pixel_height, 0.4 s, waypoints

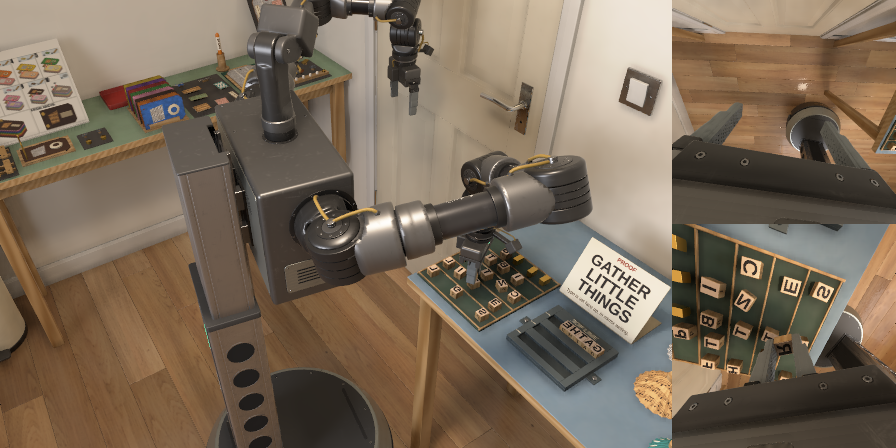R 281 1006 1035, 0 100 0, -47 0 -88, 23. L 159 845 1587, 0 100 0, 36 0 -93, 110. Base. Camera 1070, -3 63 78, 100 4 0

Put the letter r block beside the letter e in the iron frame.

R502284063500398500477 L402100225 B500500500
